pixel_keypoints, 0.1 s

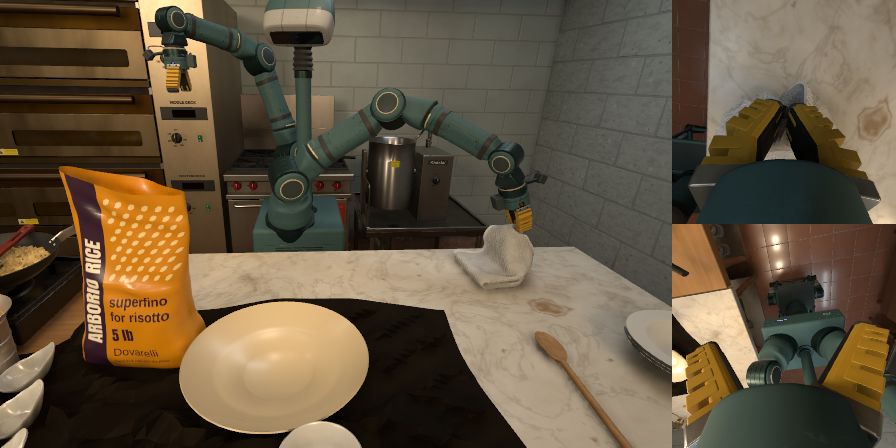R -483 -410 1150, -2 93 36, -8 -36 93, 87. L 501 2 1010, 36 86 36, 8 36 -93, 3. Camera 490, 2 -93 -36

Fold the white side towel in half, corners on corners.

R339238500 L667434494678495495673490495
